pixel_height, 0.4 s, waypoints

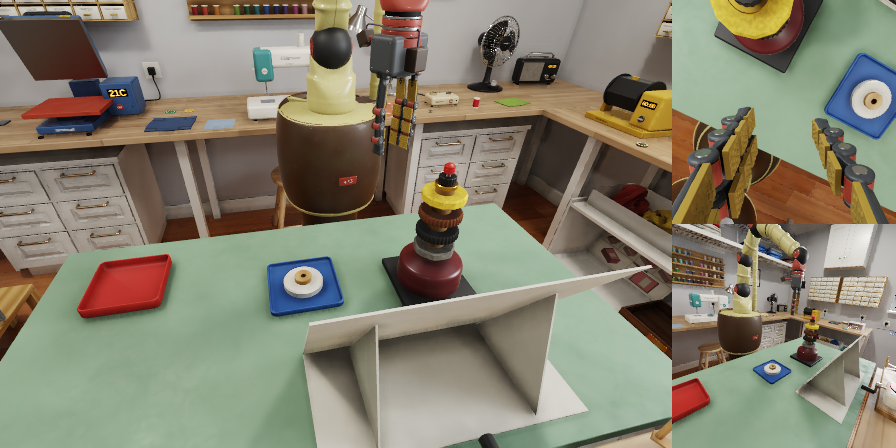R 103 246 636, -1 100 0, -74 0 -68, 49. Base. Camera 547, 0 57 82, 100 0 0

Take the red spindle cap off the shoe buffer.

R417122340500486499501 B500500500
